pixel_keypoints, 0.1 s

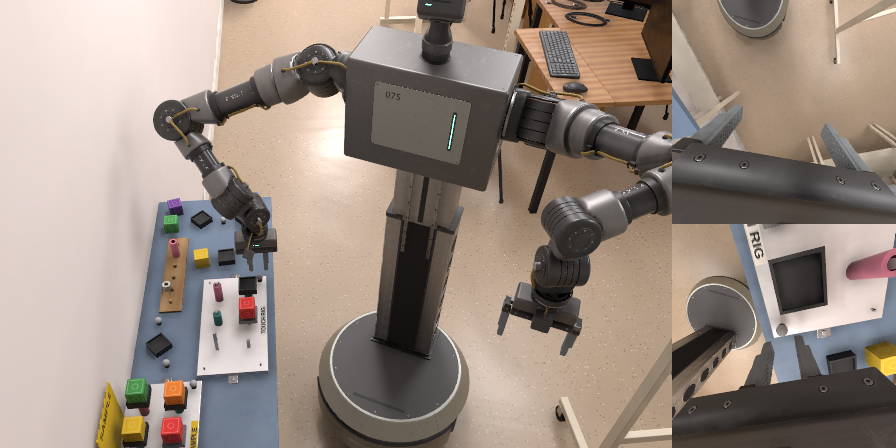R -216 116 1735, -2 72 70, -99 7 -10, 30. L 380 220 1201, -2 72 70, 93 27 -26, 110. Base. Camera 1359, 2 -72 -70

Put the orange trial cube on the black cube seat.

R417490511429535510411537510 L710609500 B500500500
